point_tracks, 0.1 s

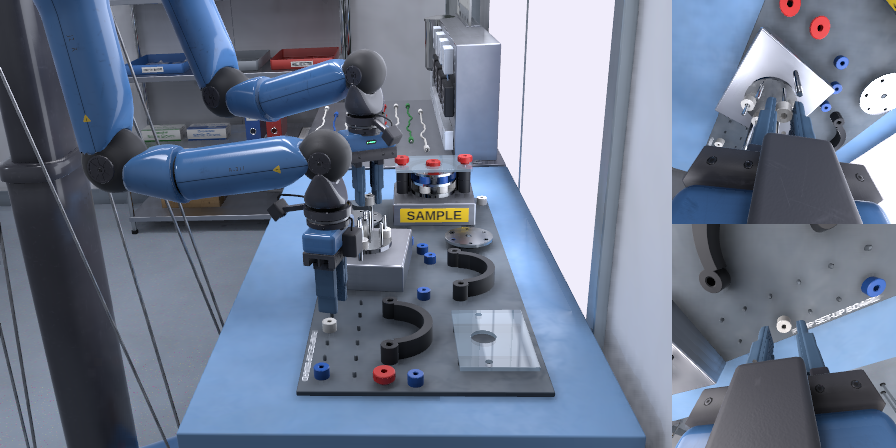R -5 112 1070, 5 93 37, -33 36 -87, 32. L 58 -49 1275, 5 93 37, 96 -15 25, 21. Base. Camera 560, -5 -93 -37
0: (327.7, 223.7, 1.026)
1: (337.4, 289.8, 1.093)
2: (326.0, 305.3, 1.048)
10: (365.3, 130.7, 1.231)
11: (378.0, 194.2, 1.281)
12: (356.6, 197.3, 1.270)
base: (0.000, 0.000, 0.000)

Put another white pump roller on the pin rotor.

0: (328.7, 235.6, 1.035)
1: (338.7, 300.7, 1.101)
2: (327.3, 316.4, 1.056)
10: (365.7, 131.6, 1.234)
11: (376.4, 195.3, 1.281)
12: (359.2, 197.8, 1.273)
